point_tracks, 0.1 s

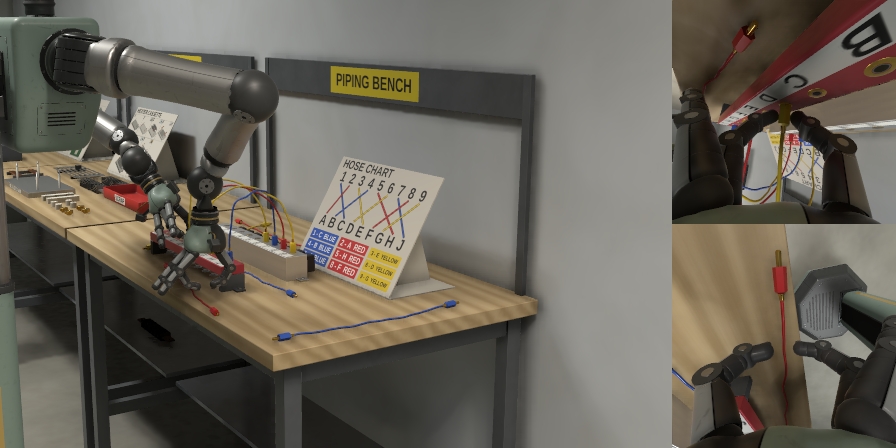R -286 142 2052, -2 98 20, -90 6 -44, 20, tips 0 -20 129, 23 103 129, 0 17 130, -23 103 129. L -377 27 2393, 59 80 -13, 40 -15 91, 13, tips 0 17 145, 23 -91 139, 0 -14 147, -23 -91 138. Base. Camera 608, 0 -98 -21
0: (204.1, 234.4, 2.028)
1: (213.0, 287.2, 2.060)
2: (195.4, 288.9, 2.043)
3: (0.000, -0.020, 0.129)
4: (0.023, 0.103, 0.129)
5: (0.000, 0.017, 0.130)
6: (-0.023, 0.103, 0.129)
10: (160.5, 196.1, 2.409)
11: (190.5, 232.5, 2.408)
12: (183.6, 234.5, 2.378)
13: (0.000, 0.017, 0.145)
14: (0.023, -0.091, 0.139)
15: (0.000, -0.014, 0.147)
16: (-0.023, -0.091, 0.138)
base: (0.000, 0.000, 0.000)

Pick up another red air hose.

0: (198.0, 239.3, 2.068)
1: (206.8, 290.9, 2.102)
2: (189.6, 292.7, 2.084)
4: (0.023, 0.102, 0.129)
5: (0.000, 0.018, 0.131)
10: (157.5, 190.1, 2.413)
11: (188.5, 226.2, 2.417)
12: (179.0, 228.8, 2.377)
13: (0.000, 0.024, 0.145)
14: (0.023, -0.095, 0.136)
15: (0.000, -0.021, 0.147)
16: (-0.023, -0.093, 0.137)
